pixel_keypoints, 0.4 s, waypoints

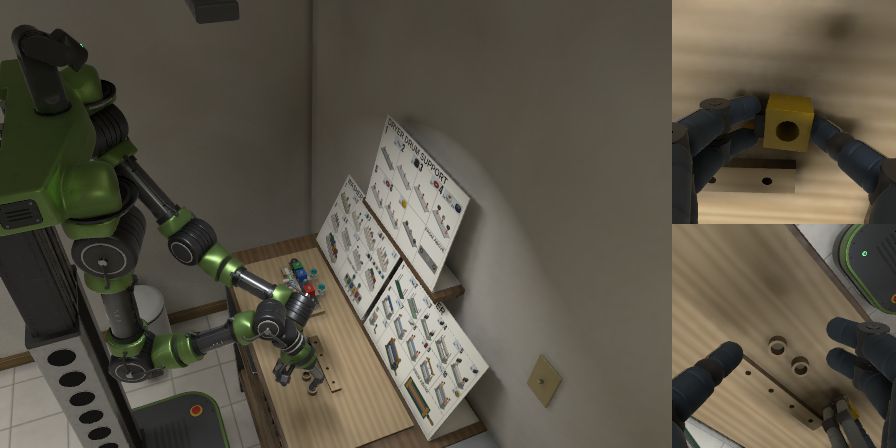R -96 410 1367, -4 76 65, -96 -21 19, 57, tips 0 -37 145, 12 37 146, -12 37 147. L -127 357 1602, -3 77 64, -31 -61 73, 31, tips 0 24 144, 12 -24 147, -12 -25 146. Base. Camera 1353, 4 -76 -65

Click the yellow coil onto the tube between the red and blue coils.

R462692500478741500447727501t500500500i500500500m500500500 L457617489457651485459664492t500488497i500511496m500511497 B500500500
